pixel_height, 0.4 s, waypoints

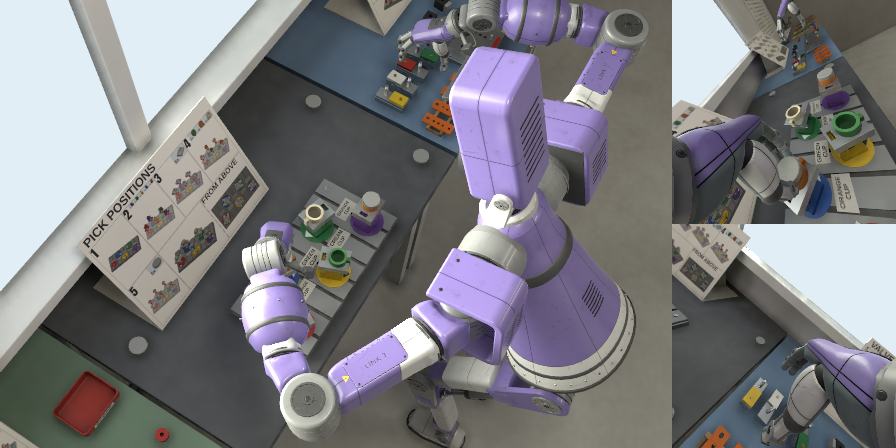R 239 1439 1179, 0 100 0, -93 0 36, 84, tips 15 -3 124, 24 96 125, 7 96 125, -10 40 66. L -78 1497 696, -1 100 0, -9 -1 -100, 32, tips 15 -21 124, 25 -69 126, 6 -68 125, -10 -43 55. Base. Camera 1623, 2 89 46, 100 -2 0

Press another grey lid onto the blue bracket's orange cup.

R422060184t500499500m500500500r500500500 L282257117500500500485t503475494i498515496m500509497r500501500
